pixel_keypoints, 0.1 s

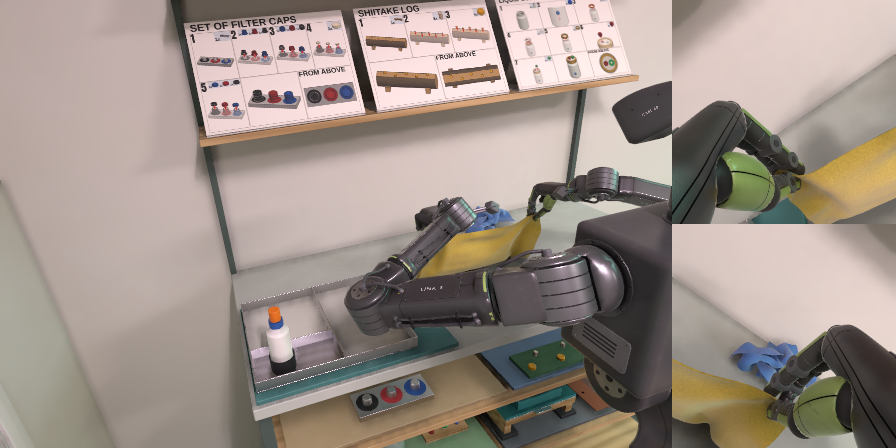R 572 -28 1233, -12 72 69, -36 -68 64, 0, tips 14 38 125, 25 51 126, 7 49 125, -10 43 56, -22 41 51. L 268 36 1159, 6 68 73, 26 70 -67, 0, tips 16 -41 125, 25 -49 125, 6 -47 125, -10 -43 56, -22 -42 51. Base. Camera 699, -9 -91 -41

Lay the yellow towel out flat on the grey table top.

R720448494702500493697494493t505537481i494482492m498485491r500500500l501499500 L604486493601536493598528493t504464480i493517492m497517489r500500500l500500500 B500500500
